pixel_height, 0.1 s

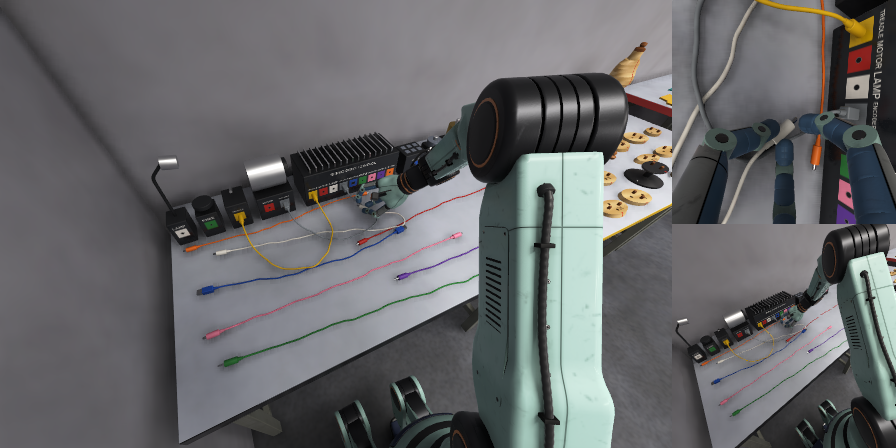R 91 557 573, -59 76 27, 0 -33 95, 18, tips 0 -13 147, 21 12 147, -11 7 146. Base. Camera 593, 0 75 67, 100 0 0

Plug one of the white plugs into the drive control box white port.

R366205035502512502486t500503499i500500500m502496498
